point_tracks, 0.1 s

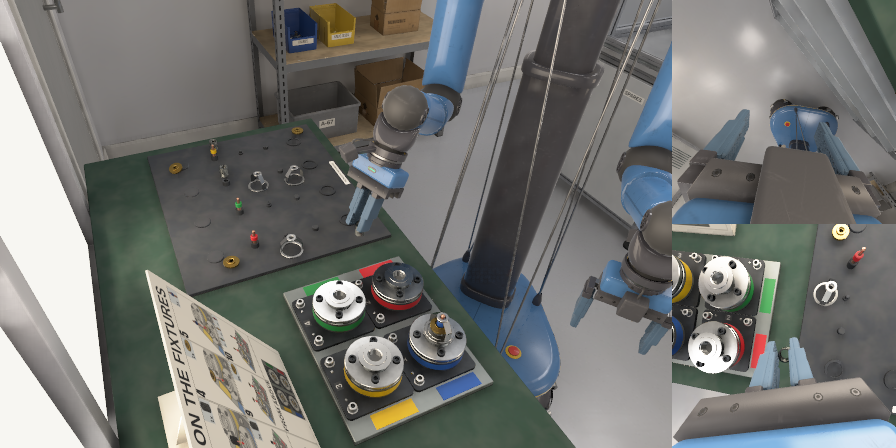R 43 -5 930, -33 86 38, -68 -50 53, 18. L 447 173 812, -2 75 66, -87 -34 36, 94. Base. Camera 704, 2 -75 -66
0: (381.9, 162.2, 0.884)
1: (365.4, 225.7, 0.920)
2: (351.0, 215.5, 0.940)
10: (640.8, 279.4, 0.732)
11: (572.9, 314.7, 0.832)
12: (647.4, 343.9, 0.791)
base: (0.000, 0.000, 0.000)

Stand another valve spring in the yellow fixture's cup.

0: (385.8, 178.2, 0.836)
1: (364.7, 242.0, 0.876)
2: (356.6, 236.1, 0.887)
10: (640.9, 280.1, 0.732)
11: (572.9, 315.3, 0.832)
12: (647.4, 344.6, 0.791)
